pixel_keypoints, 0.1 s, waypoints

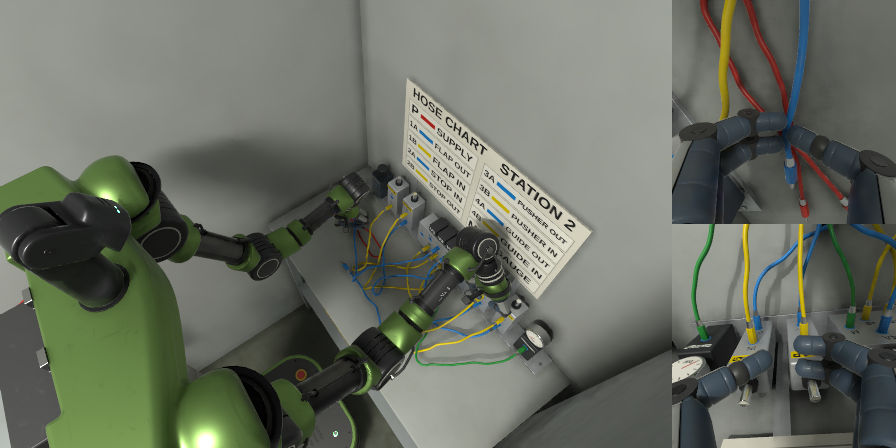R 398 201 1129, 17 48 86, -54 -68 49, 18, tips 0 -18 130, 12 16 131, -12 17 131. L 71 7 1463, 37 46 81, -93 16 33, 0, tips 0 11 130, 12 -6 131, -12 -6 131. Base. Camera 1277, -10 -52 -85

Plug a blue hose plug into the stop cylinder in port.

R655588500654622498642602502t500500500i500500500m500500500 L505475496517500495520499497t500491495i500507496m500506497 B500500500
